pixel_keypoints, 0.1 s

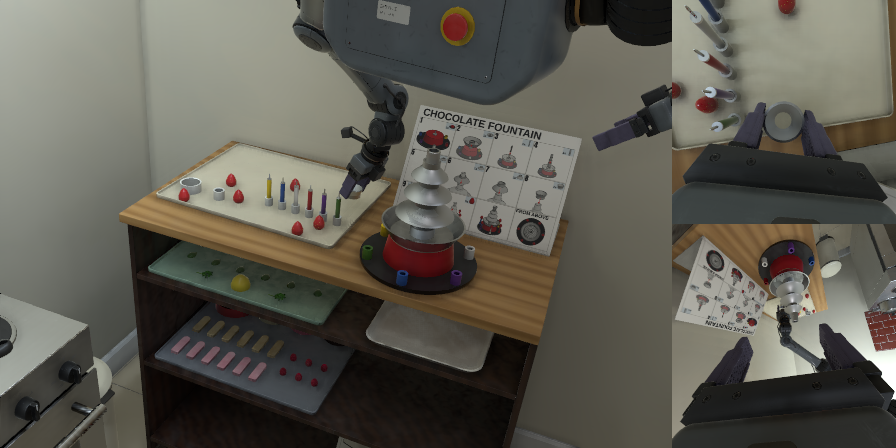R 509 -165 1257, -62 28 73, -65 33 -68, 94. L 44 -91 1785, -37 63 68, 67 -32 67, 51. Base. Camera 861, 7 -87 -49

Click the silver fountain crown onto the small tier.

R838326500 L536378490525422489510431492 B500500500
